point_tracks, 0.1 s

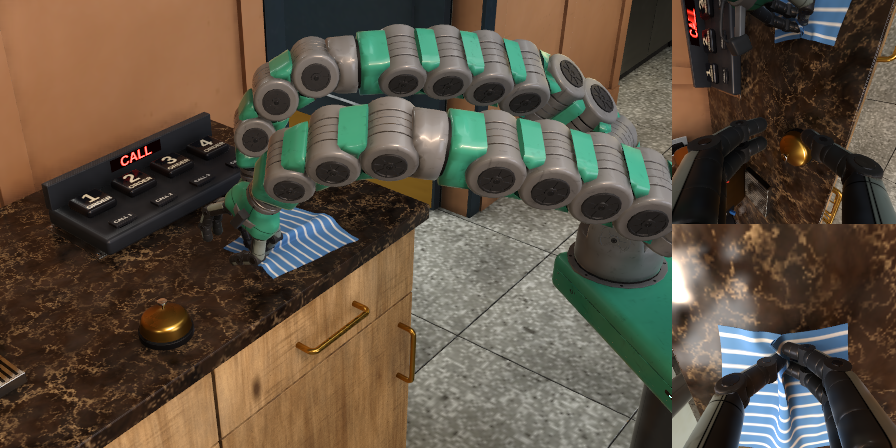R -135 42 1622, 1 85 53, -74 -35 58, 0, tips 0 -5 146, 12 6 147, -12 7 147. L -176 32 1407, -48 47 74, 64 76 -7, 36, tips 0 27 146, 12 -26 146, -12 -26 146. Camera 907, -1 -85 -53
0: (257.7, 189.0, 1.559)
1: (265.2, 248.1, 1.616)
2: (257.7, 244.1, 1.628)
3: (0.000, -0.005, 0.146)
4: (0.012, 0.006, 0.147)
5: (-0.012, 0.007, 0.147)
10: (255.2, 206.5, 1.318)
11: (235.3, 257.0, 1.405)
12: (212.7, 229.8, 1.409)
13: (0.000, 0.027, 0.146)
14: (0.012, -0.026, 0.146)
15: (-0.012, -0.026, 0.146)

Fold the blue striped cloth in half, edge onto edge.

0: (257.6, 189.9, 1.560)
1: (265.3, 249.0, 1.617)
2: (257.8, 245.0, 1.628)
3: (0.000, 0.006, 0.141)
4: (0.012, -0.003, 0.144)
5: (-0.012, -0.002, 0.144)
10: (242.7, 212.7, 1.321)
11: (222.4, 261.0, 1.409)
12: (202.6, 232.1, 1.415)
13: (0.000, 0.028, 0.146)
